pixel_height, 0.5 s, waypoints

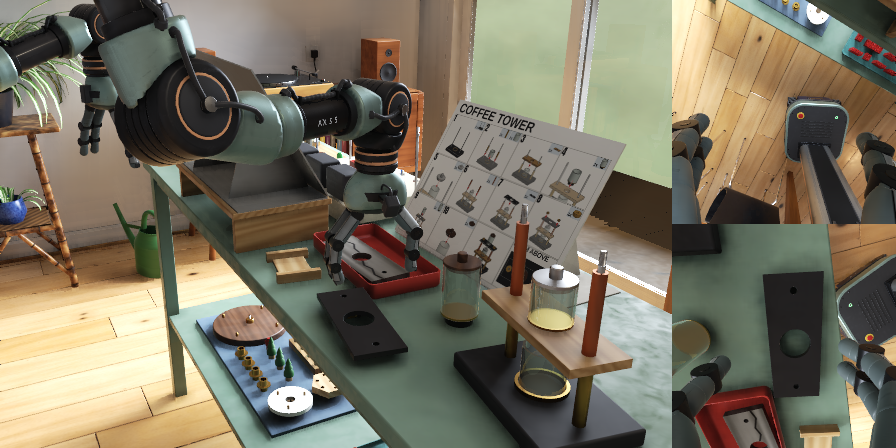R 54 411 908, 0 100 0, -96 0 -28, 97, tips 0 -58 146, 12 57 147, -12 57 147. L -427 332 1253, 0 100 0, 77 0 -64, 126, tips 0 75 145, 12 -74 147, -12 -74 147. Base. Camera 525, 0 36 93, 100 0 0

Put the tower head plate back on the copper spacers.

R357300051500500500501t500499500i500501500m500501500 L110152193 B500500500
